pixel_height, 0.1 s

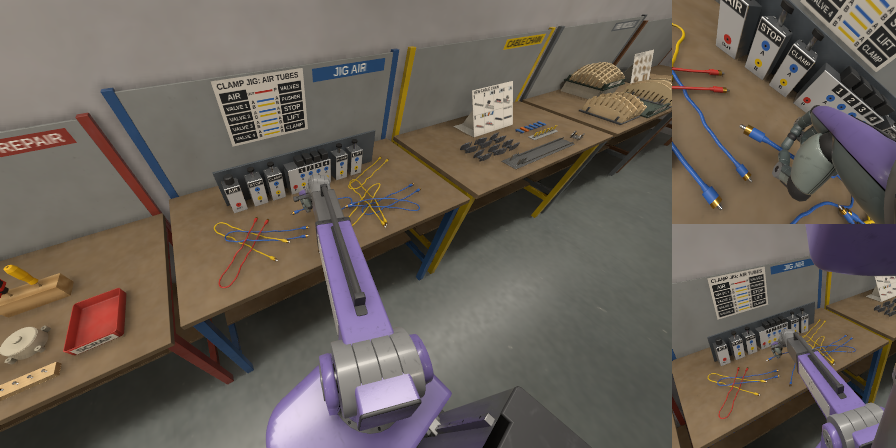R -134 747 783, -4 100 -7, -45 4 89, 0, tips 18 39 103, 20 54 104, 7 33 70, -8 28 64, -17 31 56. Base. Camera 838, 0 73 68, 100 0 0

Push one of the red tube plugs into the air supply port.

R309221065497478498501t502515490i503484487m500499500r500500499l500500501 B500500500
